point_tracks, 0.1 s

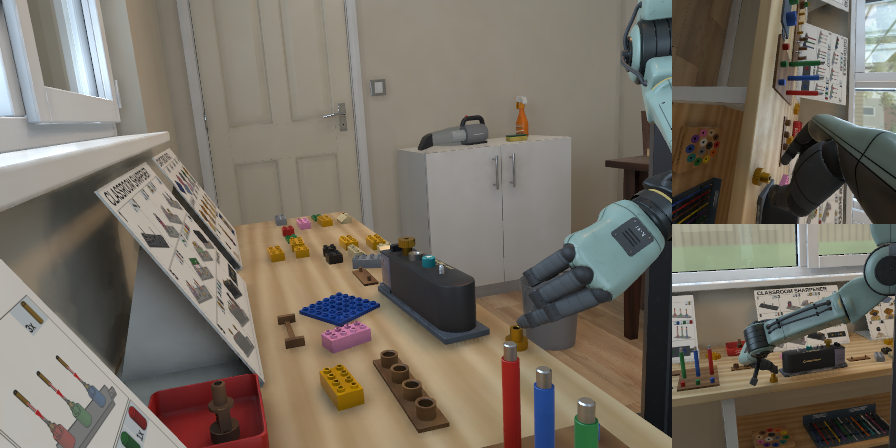R 255 110 661, -56 56 61, -63 19 -75, 21, tips 19 28 148, 20 84 150, 8 53 89, -13 48 80. Base. Camera 325, -9 -97 -21
0: (622.0, 260.7, 0.587)
1: (542.7, 305.3, 0.676)
2: (531.6, 315.5, 0.645)
3: (0.019, 0.028, 0.148)
4: (0.020, 0.084, 0.150)
5: (0.008, 0.053, 0.089)
6: (-0.013, 0.048, 0.080)
base: (0.000, 0.000, 0.000)

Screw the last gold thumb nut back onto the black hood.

0: (621.5, 273.4, 0.591)
1: (538.6, 311.6, 0.680)
2: (527.8, 322.0, 0.649)
4: (0.019, 0.084, 0.150)
5: (0.007, 0.053, 0.090)
